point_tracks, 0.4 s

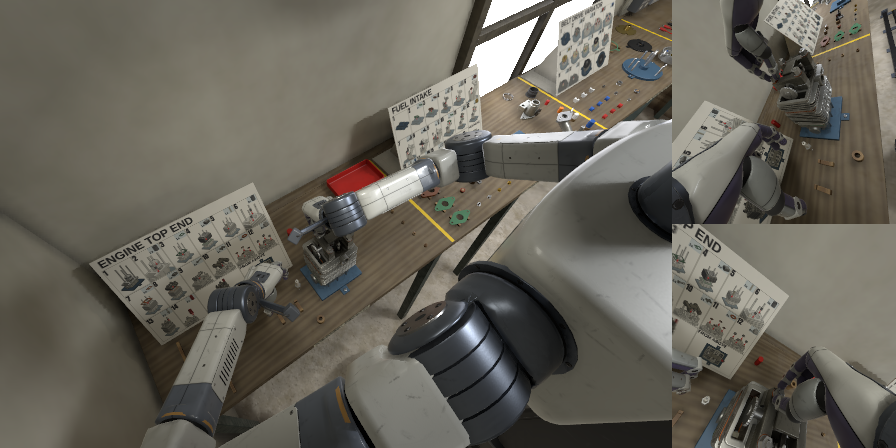R -51 18 846, -1 55 84, -51 -72 47, 1, tips 15 35 124, 16 58 125, 7 45 62, -10 43 56, -22 41 51. L -148 171 817, 0 54 84, -22 82 -53, 81, tips 15 2 124, 24 -95 125, 6 -95 125, -10 -40 66, -22 -39 59. Base. Camera 950, 0 -54 -84
0: (312.9, 201.9, 0.746)
1: (317.2, 232.9, 0.842)
2: (313.3, 226.9, 0.851)
3: (0.015, 0.035, 0.124)
4: (0.016, 0.058, 0.125)
5: (0.007, 0.045, 0.062)
6: (-0.010, 0.043, 0.056)
7: (-0.022, 0.041, 0.051)
10: (266.7, 271.9, 0.716)
11: (268.4, 311.8, 0.791)
12: (281.3, 273.6, 0.844)
13: (0.015, 0.002, 0.124)
14: (0.024, -0.095, 0.125)
15: (0.006, -0.095, 0.125)
16: (-0.010, -0.040, 0.066)
17: (-0.022, -0.039, 0.059)
base: (0.000, 0.000, 0.000)

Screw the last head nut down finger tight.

0: (312.2, 202.6, 0.745)
1: (315.3, 233.6, 0.840)
2: (314.6, 227.0, 0.851)
3: (0.019, 0.052, 0.119)
4: (0.019, 0.044, 0.120)
7: (-0.021, 0.041, 0.051)
10: (266.5, 272.1, 0.717)
11: (268.2, 311.9, 0.791)
12: (281.1, 273.7, 0.844)
13: (0.015, 0.002, 0.125)
16: (-0.010, -0.040, 0.065)
17: (-0.021, -0.039, 0.060)
